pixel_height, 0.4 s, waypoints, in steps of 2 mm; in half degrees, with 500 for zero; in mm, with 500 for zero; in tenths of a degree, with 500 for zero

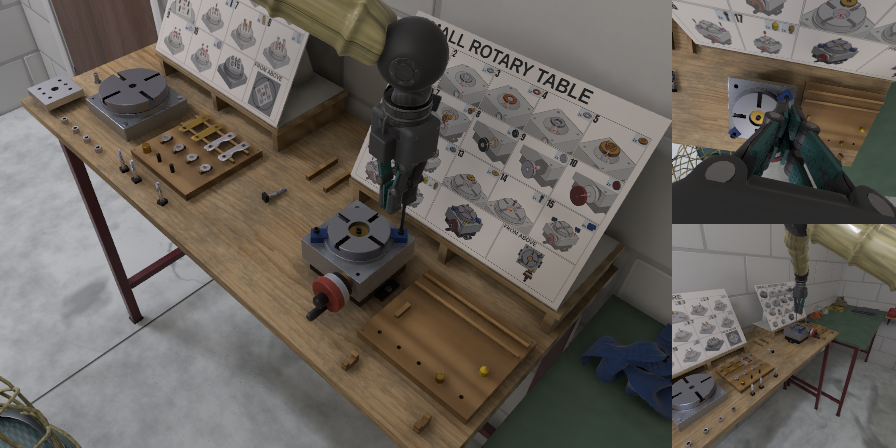R 92 612 658, 0 100 0, 61 0 -79, 4. Base. Camera 1650, 0 71 70, 100 0 0

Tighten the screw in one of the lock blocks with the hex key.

R395194518500527501496
